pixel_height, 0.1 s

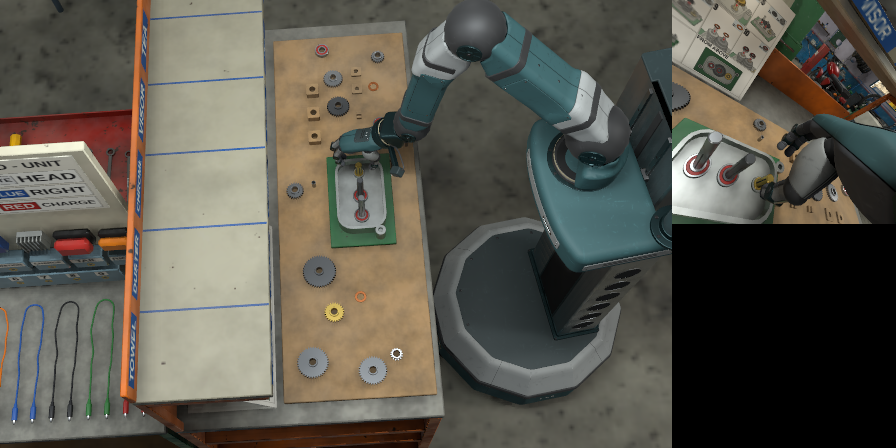R -26 1694 827, 0 100 0, -96 0 27, 53, tips 15 13 125, 24 80 126, 7 81 126. Camera 1827, -4 93 37, 100 4 0

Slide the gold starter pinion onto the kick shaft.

R353173164500489500501t500499500i500501501m500501500
